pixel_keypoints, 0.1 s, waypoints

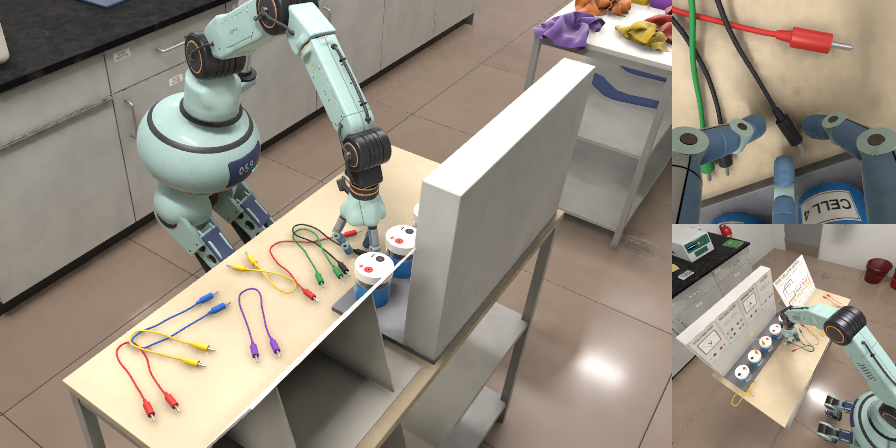R 54 54 1505, -2 79 62, 100 2 1, 34, tips 0 -25 147, 22 13 146, -21 13 146. Base. Camera 984, 2 -79 -61

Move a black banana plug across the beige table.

R526474504509540503537542503t500501500i499499500m500500500 B499500500
